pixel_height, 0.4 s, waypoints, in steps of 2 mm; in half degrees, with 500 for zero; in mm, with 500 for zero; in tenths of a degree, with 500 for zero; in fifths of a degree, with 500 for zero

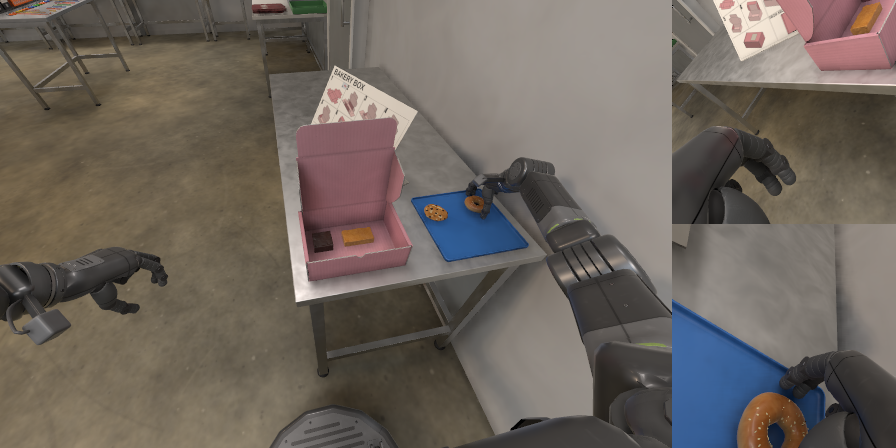R 446 581 619, 5 100 2, -4 -2 100, 88, tips 15 -5 124, 24 98 125, 6 99 125, -10 40 66, -21 39 59. L -343 448 237, 4 100 8, -39 8 -92, 41, tips 15 -19 125, 24 -75 125, 6 -75 126, -10 -40 66, -21 -40 59. Base. Head -12 46. Camera 1400, 0 74 67, 100 -1 0

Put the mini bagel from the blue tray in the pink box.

R476202409500500500488t500507500i500495500m500495500r500500499l500500500 L144292476500500500501t500500500i500500501l500500499 B500500500
